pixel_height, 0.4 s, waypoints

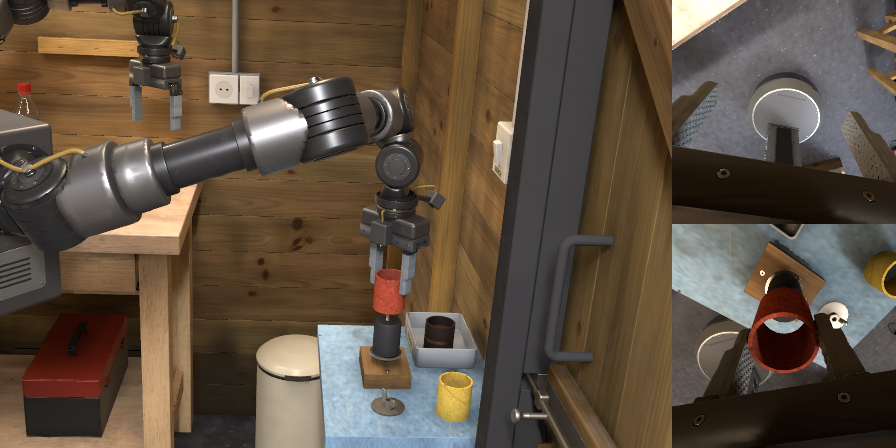R 119 553 1296, 0 100 0, 74 0 -67, 52. L -358 397 1732, 0 100 0, 78 0 -62, 110. Camera 730, 2 33 94, 100 -5 0

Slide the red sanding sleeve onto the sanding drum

R388296149500500500497 L155119333
